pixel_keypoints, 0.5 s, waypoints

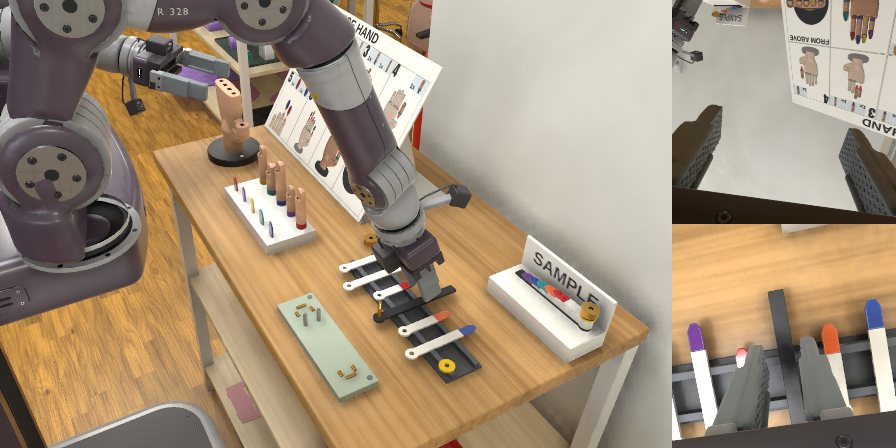R 127 86 926, 32 65 69, 47 52 -71, 27. L -211 -246 1080, 96 28 -6, 21 -55 81, 94. Base. Camera 668, 0 -81 -59

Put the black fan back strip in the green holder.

R564527515575589513594618514 L310256500388266500363302500 B500500500
